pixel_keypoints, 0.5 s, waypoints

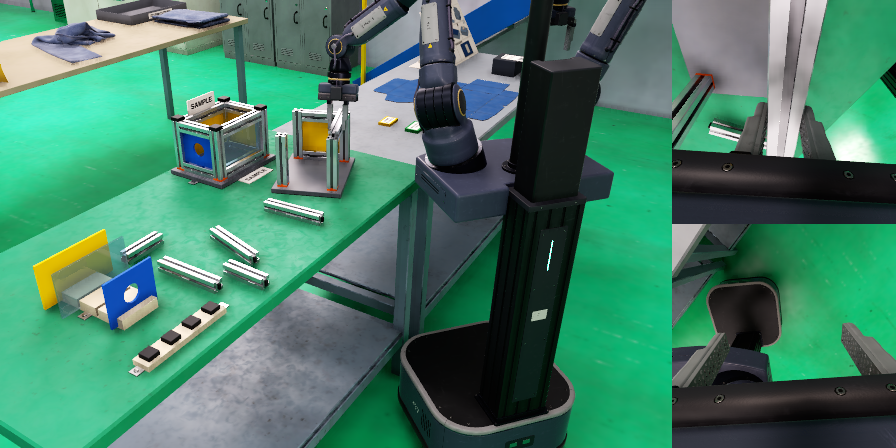R 663 -546 2082, 0 87 48, 95 -15 26, 110. L 3 -287 1963, -4 96 26, 98 9 -16, 30. Base. Camera 888, 0 -87 -49

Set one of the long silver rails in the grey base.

R717177500 L502330522506391521494389520 B500500500
